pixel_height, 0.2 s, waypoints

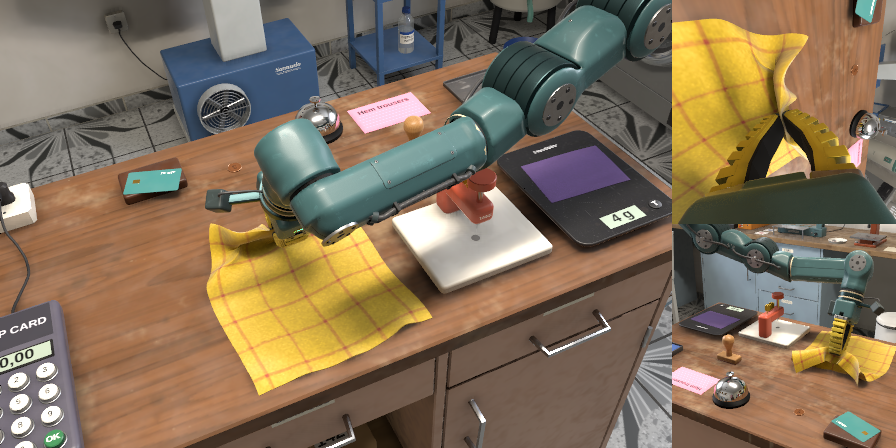R -119 629 662, -20 86 46, -37 -51 78, 1. Base. Camera 673, -5 69 73, 100 7 0

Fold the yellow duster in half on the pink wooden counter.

R292242046501500500501 B500500500
